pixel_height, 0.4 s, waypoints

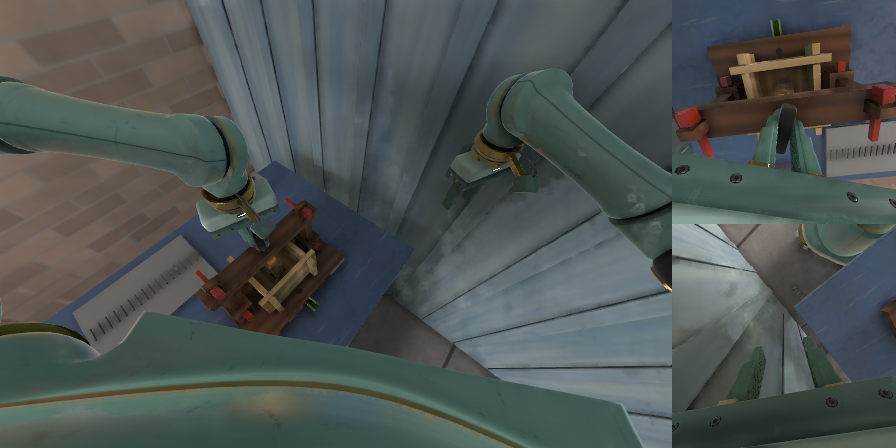R 268 381 315, 0 100 0, -91 0 -42, 45. L -154 385 220, 0 100 0, -87 0 -50, 15. Base. Camera 613, 0 84 55, 100 0 0

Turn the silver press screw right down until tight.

R457197233500501500500 L257236229500609500492 B500500499
